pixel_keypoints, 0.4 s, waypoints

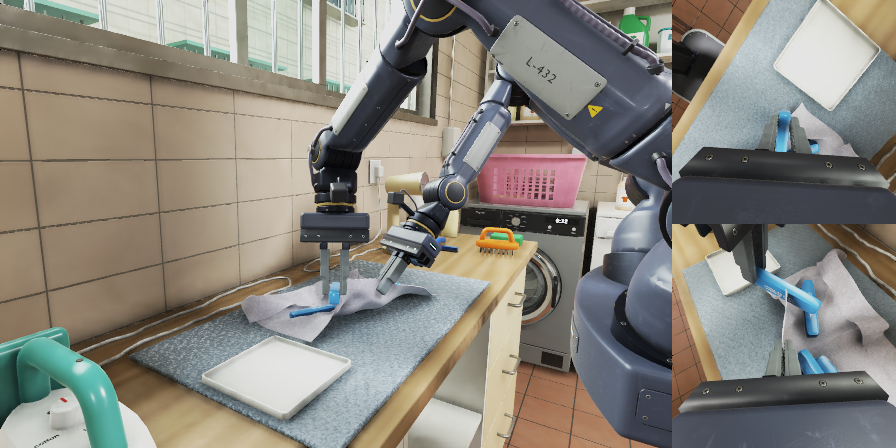R 85 117 759, -58 79 -20, -50 -15 85, 2. L -2 104 664, -1 100 -7, -100 -1 3, 17. Base. Camera 305, 1 -99 -17

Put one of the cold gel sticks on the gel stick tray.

R583514492550592496545588490 L499484498490592497509593500 B500500500
